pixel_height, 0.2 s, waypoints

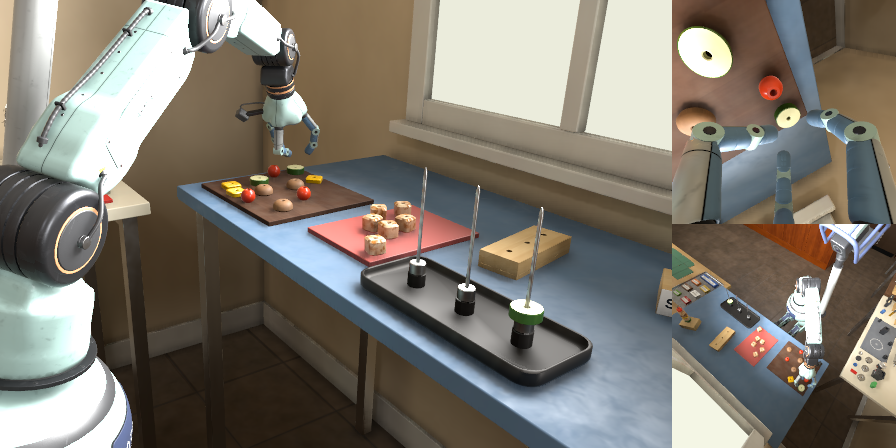R -89 339 1360, 12 93 36, 30 -38 88, 45, tips 0 -16 133, 33 19 147, -33 18 146. Base. Camera 405, 1 35 94, 100 -3 0

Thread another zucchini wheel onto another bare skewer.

R291160043500500500501t500500500i499499500m500500500 B500500500
